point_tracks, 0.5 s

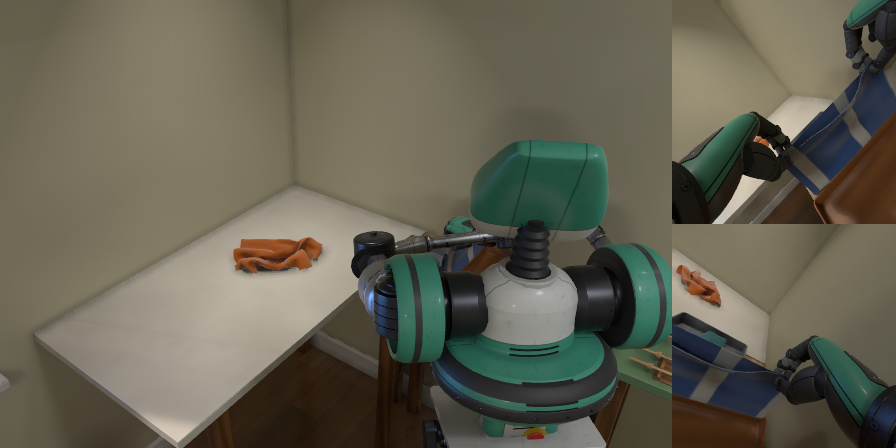R 455 -32 1766, -28 63 72, -64 -69 36, 0, tips 16 41 123, 24 55 125, 7 55 124, -10 43 56, -22 42 51. L 324 58 1620, -22 61 77, 50 74 -45, 0, tips 16 -40 123, 23 -55 125, 6 -55 124, -10 -43 56, -22 -42 51. Base. Camera 1072, 0 -86 -51
0: (507.0, 184.8, 1.680)
1: (489.8, 214.4, 1.763)
2: (484.9, 209.9, 1.770)
3: (0.016, 0.041, 0.123)
4: (0.024, 0.055, 0.125)
5: (0.007, 0.055, 0.124)
6: (-0.010, 0.043, 0.056)
7: (-0.022, 0.042, 0.051)
10: (470.7, 217.4, 1.528)
11: (455.5, 247.1, 1.616)
12: (451.3, 241.5, 1.625)
13: (0.016, -0.040, 0.123)
14: (0.023, -0.055, 0.125)
15: (0.006, -0.055, 0.124)
16: (-0.010, -0.043, 0.056)
17: (-0.022, -0.042, 0.051)
base: (0.000, 0.000, 0.000)

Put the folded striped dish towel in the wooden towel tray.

0: (506.0, 188.2, 1.686)
1: (488.9, 217.6, 1.769)
2: (484.0, 213.0, 1.776)
3: (0.017, 0.054, 0.118)
4: (0.022, 0.048, 0.122)
5: (0.006, 0.049, 0.121)
6: (-0.010, 0.043, 0.057)
7: (-0.021, 0.042, 0.051)
10: (469.1, 221.0, 1.536)
11: (454.1, 250.3, 1.623)
12: (449.8, 244.7, 1.632)
13: (0.017, -0.053, 0.118)
14: (0.022, -0.048, 0.123)
15: (0.006, -0.049, 0.121)
17: (-0.021, -0.042, 0.051)
base: (0.000, 0.000, -0.001)
